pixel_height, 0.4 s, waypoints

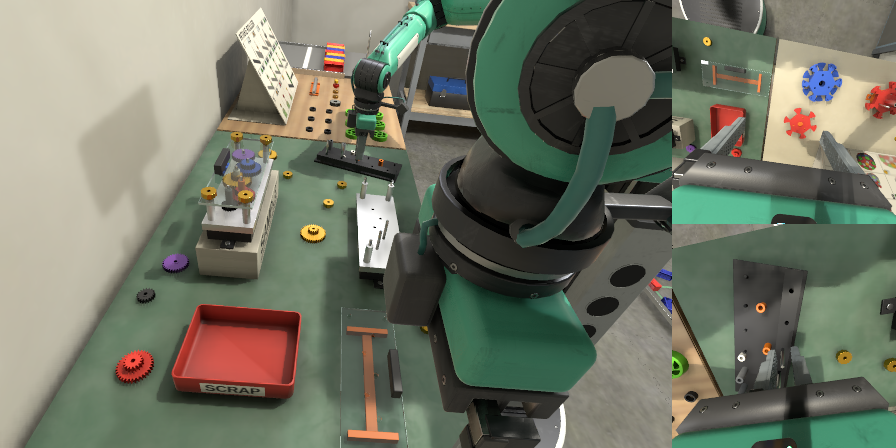R 117 498 958, 0 100 0, -1 0 -100, 21. L 87 232 134, 0 100 0, -2 0 -100, 110. Base. Camera 552, 6 62 78, 99 -10 0

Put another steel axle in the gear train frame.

R358152055500500500479 L430382320500500500500 B500500500
